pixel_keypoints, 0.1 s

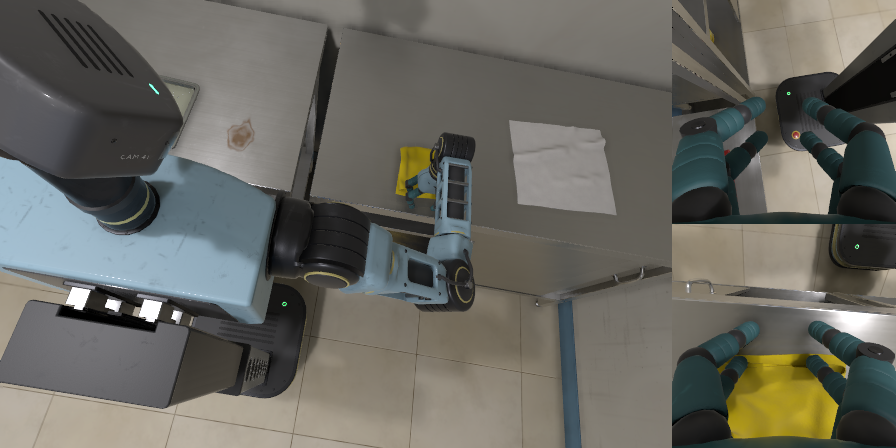R 231 -64 1013, -10 43 90, -99 -10 -6, 42, tips 18 -29 131, 19 29 131, -19 30 131, -19 -45 131. L -333 14 965, 47 47 75, -32 88 -35, 31, tips 19 24 131, 19 -24 131, -19 -24 131, -19 24 131. Camera 1822, 9 -35 -93

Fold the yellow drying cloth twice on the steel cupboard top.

R609421479606460483579456482t500500500i500500500m500500500r500499500 L331471500363522499374491501i500500500m500500500r500500500
